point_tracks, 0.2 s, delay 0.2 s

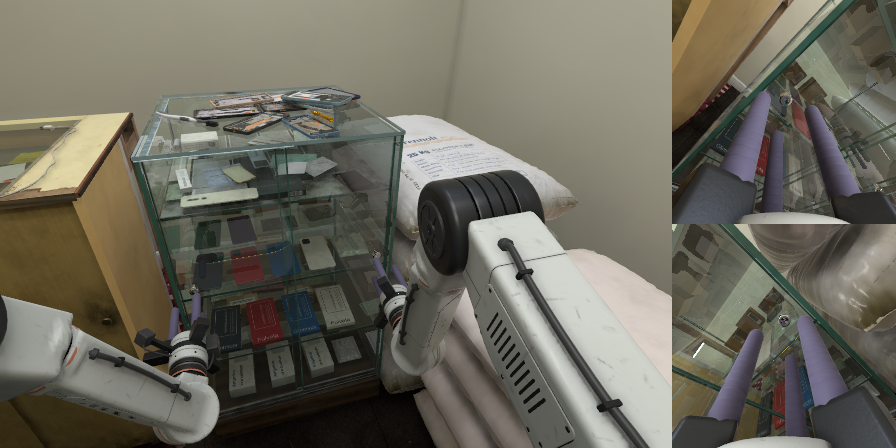R 115 115 911, -18 -52 84, 98 -9 15, 49. L -314 185 792, -29 -50 82, 48 -81 -33, 49. Camera 1192, 0 -85 -52
0: (396.5, 302.5, 0.811)
1: (367.9, 270.5, 0.906)
2: (394.4, 267.3, 0.916)
10: (188.2, 352.2, 0.694)
11: (195.9, 296.7, 0.780)
12: (184.9, 320.0, 0.803)

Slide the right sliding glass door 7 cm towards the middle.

0: (396.0, 298.7, 0.819)
1: (367.2, 267.4, 0.914)
2: (393.5, 264.2, 0.925)
10: (188.0, 347.4, 0.702)
11: (195.8, 293.0, 0.789)
12: (184.9, 316.2, 0.812)
